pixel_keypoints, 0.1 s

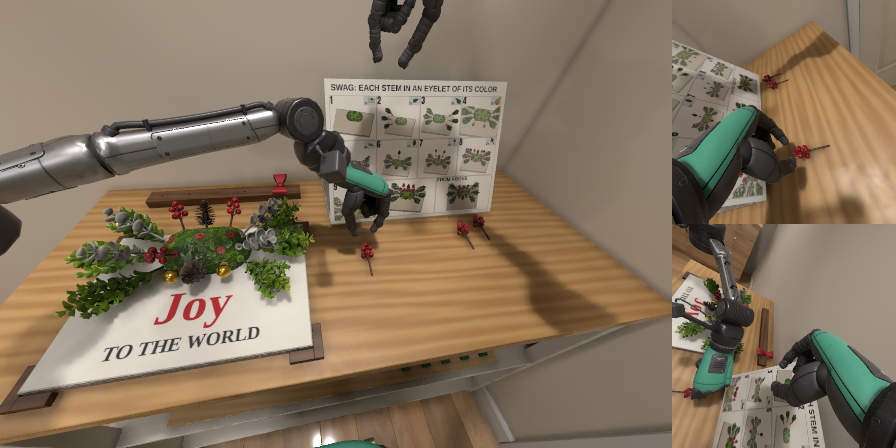R 80 -244 320, -14 70 70, -97 -24 4, 12, tips 15 28 125, 15 65 126, 6 44 74, -10 40 66, -21 39 59. L 55 8 421, 1 79 61, -95 19 -23, 11, tips 15 -28 124, 15 -65 126, 6 -44 74, -10 -40 66, -22 -39 59. Base. Head -10 28. Camera 1168, 5 -72 -69

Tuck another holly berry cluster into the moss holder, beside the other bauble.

R590094500563248500546242500t500500500i500500500m500500500r500500500l500500500 L537435540522521532541516533t500500500i500500500m500500500r500500500l500500500 B500500500 E501500
